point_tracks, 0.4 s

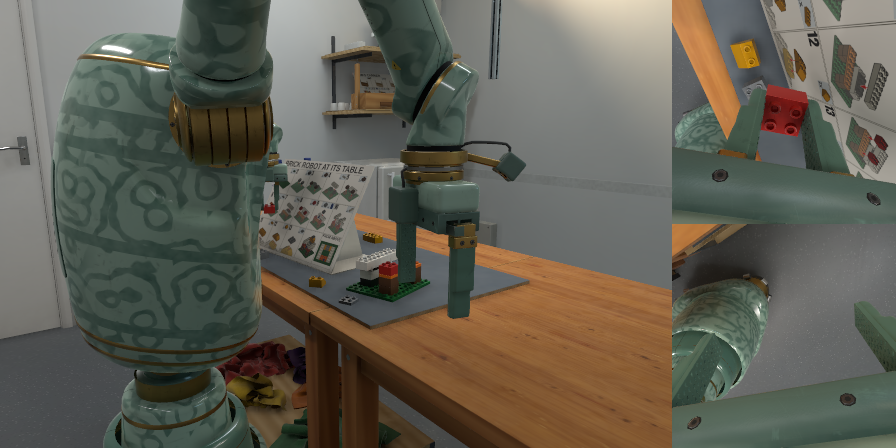R 105 70 552, 1 98 20, 30 19 -94, 110. L -195 -52 1446, 1 98 21, 99 -4 13, 30. Base. Camera 386, -1 -98 -20
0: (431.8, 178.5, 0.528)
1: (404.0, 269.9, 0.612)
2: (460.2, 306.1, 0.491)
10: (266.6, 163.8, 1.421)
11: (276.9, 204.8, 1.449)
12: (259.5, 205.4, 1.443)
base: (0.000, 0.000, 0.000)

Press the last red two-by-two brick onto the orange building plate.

0: (432.2, 178.8, 0.528)
1: (404.4, 270.2, 0.612)
2: (460.7, 306.5, 0.491)
10: (286.8, 165.9, 1.348)
11: (295.5, 209.4, 1.370)
12: (280.9, 209.4, 1.373)
